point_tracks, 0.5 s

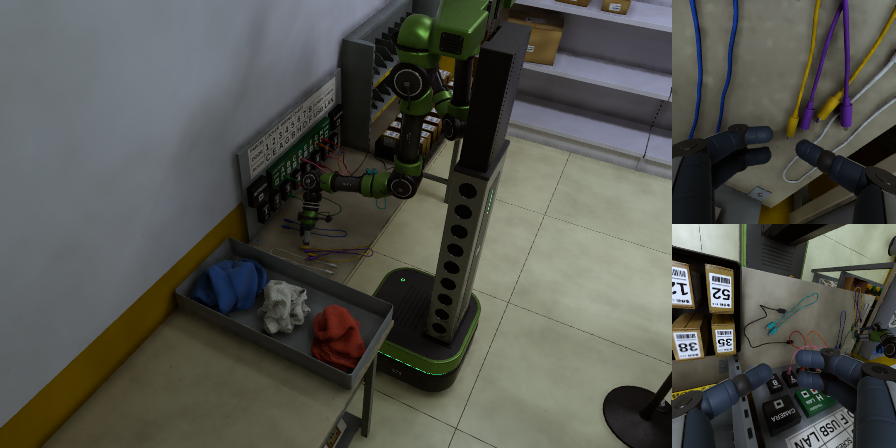R 287 -498 2321, -32 89 32, -20 27 -94, 22, tips 0 -20 129, 12 19 131, -12 19 131. L -118 59 2104, -18 71 67, 4 69 -72, 22, tips 0 20 129, 12 -19 131, -12 -19 131. Base. Camera 1490, 1 -74 -67
0: (415.0, 74.5, 2.283)
1: (404.8, 102.5, 2.341)
2: (403.9, 103.1, 2.301)
3: (0.000, -0.020, 0.129)
4: (0.012, 0.019, 0.131)
5: (-0.012, 0.019, 0.131)
10: (308.5, 215.6, 2.023)
11: (303.6, 242.7, 2.089)
12: (303.6, 234.8, 2.119)
13: (0.000, 0.020, 0.129)
14: (0.012, -0.019, 0.131)
15: (-0.012, -0.019, 0.131)
base: (0.000, 0.000, 0.000)

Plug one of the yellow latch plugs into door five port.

0: (414.9, 74.5, 2.283)
1: (404.8, 102.5, 2.341)
2: (403.9, 103.1, 2.301)
5: (-0.012, 0.019, 0.130)
10: (309.7, 223.3, 2.043)
11: (304.5, 249.6, 2.111)
12: (305.6, 241.7, 2.141)
13: (0.000, 0.019, 0.129)
14: (0.012, -0.019, 0.130)
15: (-0.012, -0.020, 0.131)
